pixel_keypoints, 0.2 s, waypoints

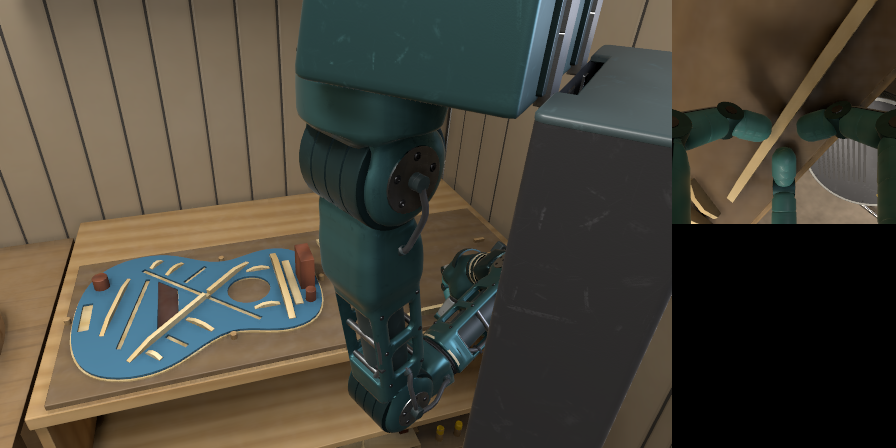R 230 166 980, -12 61 79, 27 78 -56, 22, tips 0 -19 136, 17 10 137, -16 10 136. Base. Camera 665, 0 -85 -52

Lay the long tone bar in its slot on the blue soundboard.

R635577500611613497618635503t500505500i497497500m503498500 B500500500
